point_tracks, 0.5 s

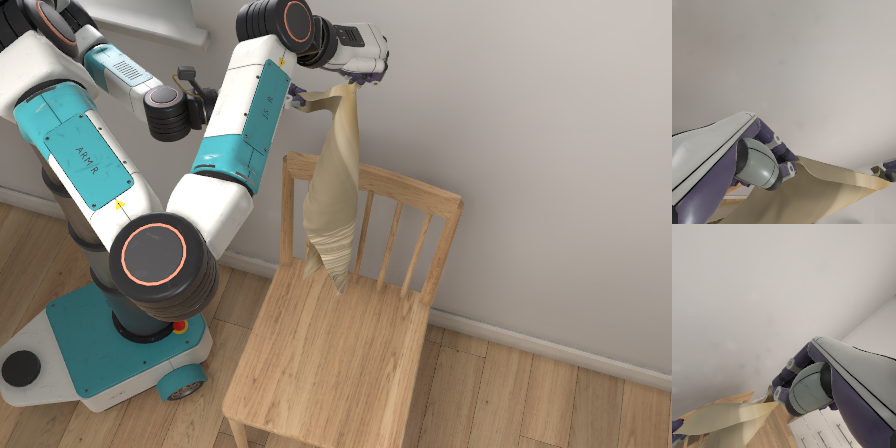R 33 -220 1060, 7 35 94, 93 -36 7, 0, tips 16 41 122, 23 49 119, 7 48 123, -8 29 64, -17 31 57. L -61 -209 1207, 92 28 -27, -39 66 -64, 0, tips 16 -40 123, 23 -52 120, 8 -50 124, -8 -28 64, -17 -31 56. Camera 2142, 3 -48 -88
0: (353.9, 22.7, 0.948)
1: (351.0, 74.7, 1.060)
2: (363.7, 69.9, 1.061)
3: (0.016, 0.041, 0.122)
4: (0.023, 0.049, 0.119)
5: (0.007, 0.048, 0.123)
6: (-0.008, 0.029, 0.064)
7: (-0.017, 0.031, 0.057)
10: (234.6, 81.2, 1.240)
11: (295.8, 100.7, 1.201)
12: (300.8, 94.1, 1.213)
13: (0.016, -0.040, 0.123)
14: (0.023, -0.052, 0.120)
15: (0.008, -0.050, 0.124)
16: (-0.008, -0.028, 0.064)
17: (-0.017, -0.031, 0.056)

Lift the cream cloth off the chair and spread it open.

0: (369.3, 54.2, 0.971)
1: (375.7, 100.9, 1.082)
2: (387.1, 93.9, 1.083)
3: (0.017, 0.059, 0.113)
4: (0.021, 0.043, 0.117)
5: (0.005, 0.038, 0.117)
6: (-0.008, 0.029, 0.063)
10: (236.2, 80.8, 1.233)
11: (296.2, 103.6, 1.193)
12: (301.7, 98.4, 1.208)
13: (0.018, -0.062, 0.113)
14: (0.021, -0.044, 0.117)
15: (0.004, -0.038, 0.118)
17: (-0.017, -0.031, 0.057)
